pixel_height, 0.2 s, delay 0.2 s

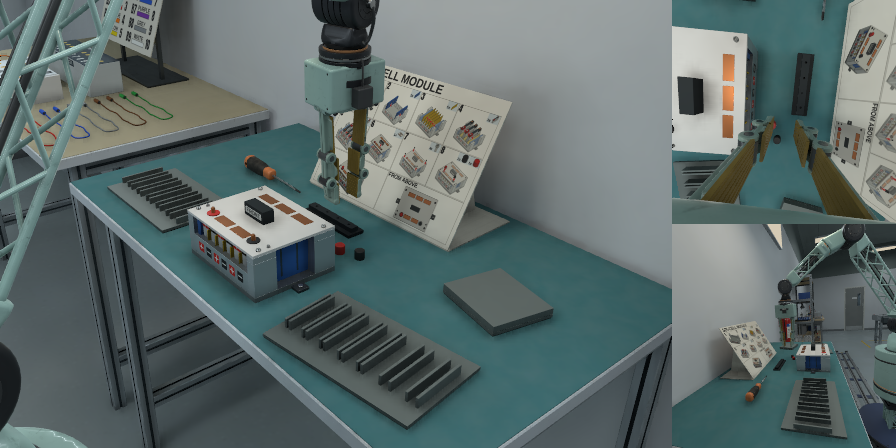R 15 546 1196, -1 100 2, 81 -1 59, 38. Camera 668, 0 46 89, 100 0 0

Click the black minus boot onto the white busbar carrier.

R359223072498501499500
